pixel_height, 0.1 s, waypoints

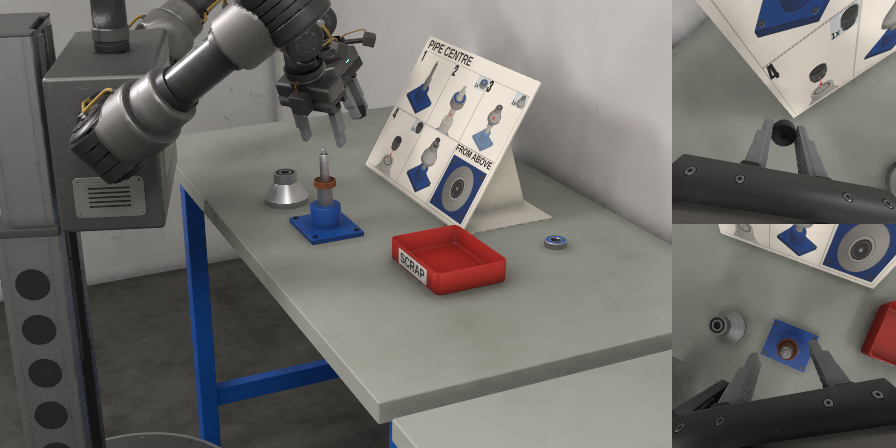R -34 576 1808, 19 93 30, 84 0 -54, 62. L 34 629 2159, 39 92 5, -39 21 -90, 28. Base. Camera 754, -1 38 92, 100 2 0

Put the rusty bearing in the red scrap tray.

R323150151500500500495 L357108125500500500491
